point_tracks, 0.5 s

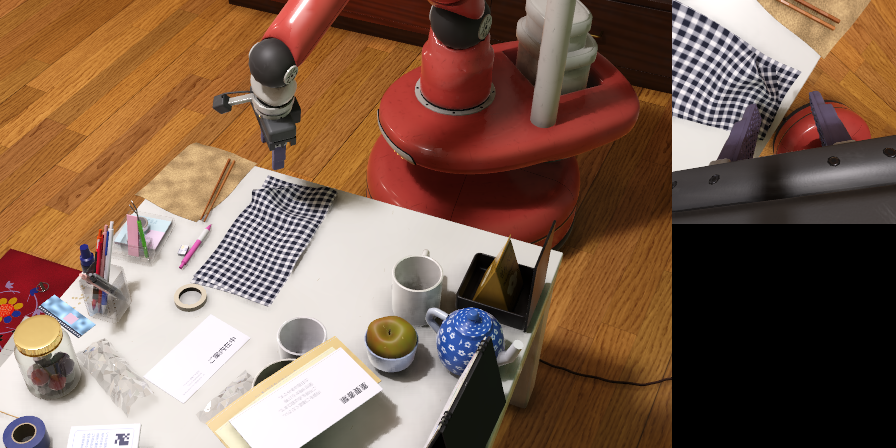R -112 -131 1698, -6 54 84, -34 -80 49, 53. Camera 1188, -2 -72 -69
0: (271.9, 104.5, 1.597)
1: (278.0, 164.3, 1.680)
2: (265.2, 132.9, 1.716)

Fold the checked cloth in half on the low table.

0: (263.1, 124.0, 1.671)
1: (269.7, 179.5, 1.748)
2: (266.3, 172.8, 1.761)
